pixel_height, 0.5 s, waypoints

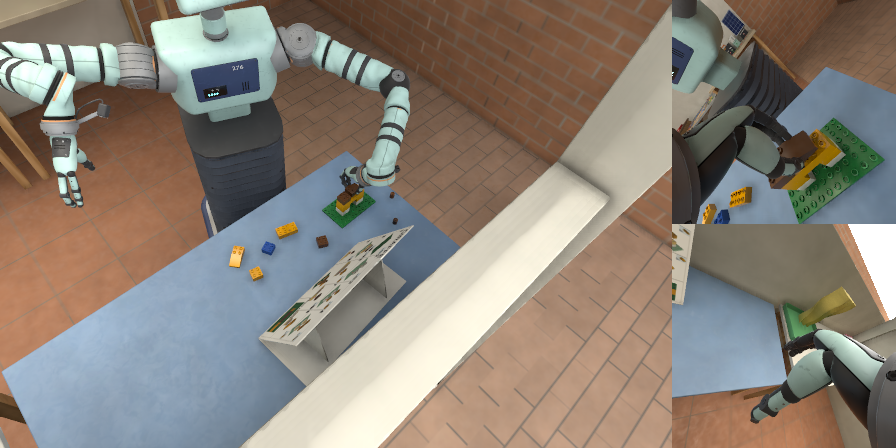R -499 751 579, 0 100 0, 2 0 -100, 81, tips 13 -10 103, 18 89 104, 3 89 105. L 113 1062 845, -1 100 0, 70 1 -72, 26, tips 14 -18 104, 17 -57 105, 4 -57 105. Camera 1156, 5 83 55, 100 -6 0

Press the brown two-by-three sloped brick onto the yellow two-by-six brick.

R083184405500500500500t500500500 L351188089499503502485t501483496i500512496m500504499
